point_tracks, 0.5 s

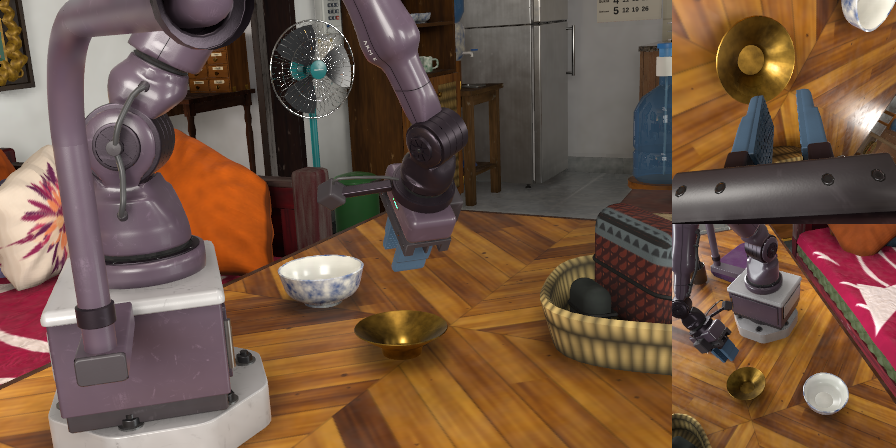R 82 31 961, -12 65 75, -26 -75 61, 24. Camera 417, -7 -97 -24
0: (423.8, 178.7, 0.871)
1: (409.4, 262.9, 0.947)
2: (397.9, 234.7, 0.974)

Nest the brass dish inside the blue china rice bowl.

0: (460.4, 252.8, 0.827)
1: (433.1, 317.5, 0.920)
2: (421.7, 283.0, 0.939)
